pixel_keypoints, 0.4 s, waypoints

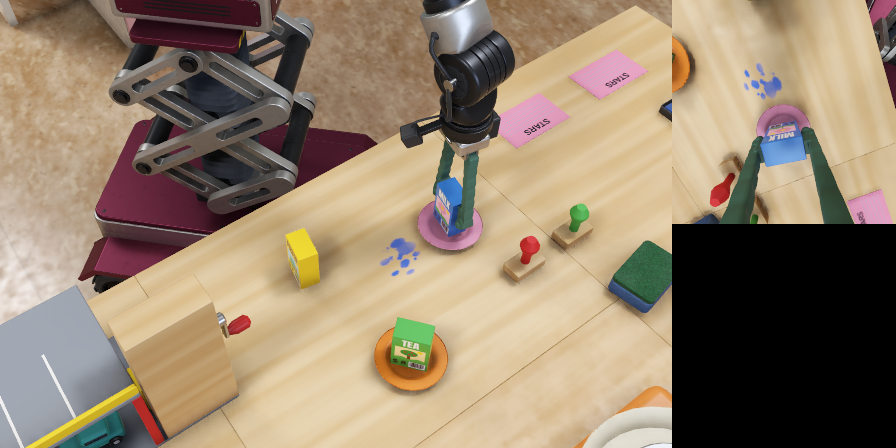R 174 -31 1113, 3 61 79, -40 -72 57, 53. Camera 925, -2 -61 -79

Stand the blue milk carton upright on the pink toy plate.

R624389506626496506605448504
